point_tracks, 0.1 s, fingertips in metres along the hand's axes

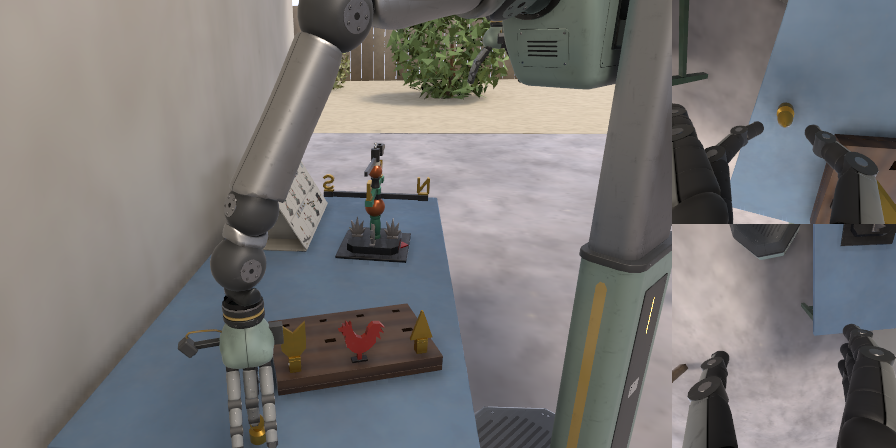R 490 -450 1552, 3 93 36, -99 -3 15, 126, tips 0 -75 145, 23 74 147, 0 74 147, -23 74 147. L -127 275 780, 4 94 33, -18 -32 93, 48, tips 0 34 145, 23 -103 129, 0 -31 147, -23 -103 129. Base. Camera 609, -2 -93 -36
0: (498.2, 34.9, 1.508)
1: (519.5, 76.3, 1.540)
2: (470.2, 76.9, 1.563)
3 thumb: (0.000, -0.075, 0.145)
4 index: (0.023, 0.074, 0.147)
5 middle: (0.000, 0.074, 0.147)
6 ring: (-0.023, 0.074, 0.147)
10: (245.2, 333.4, 0.741)
11: (252.0, 387.7, 0.811)
12: (253.2, 415.9, 0.749)
13 thumb: (0.000, 0.034, 0.145)
14 index: (0.023, -0.103, 0.129)
15 middle: (0.000, -0.031, 0.147)
16 ring: (-0.023, -0.103, 0.129)
base: (0.000, 0.000, 0.000)

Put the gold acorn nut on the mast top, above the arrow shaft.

0: (498.3, 34.9, 1.508)
1: (519.6, 76.3, 1.540)
2: (470.2, 76.8, 1.563)
10: (245.9, 337.2, 0.742)
11: (252.2, 391.0, 0.813)
12: (253.5, 419.4, 0.751)
13 thumb: (0.000, 0.033, 0.145)
14 index: (0.023, -0.102, 0.130)
15 middle: (0.000, -0.031, 0.146)
16 ring: (-0.023, -0.103, 0.130)
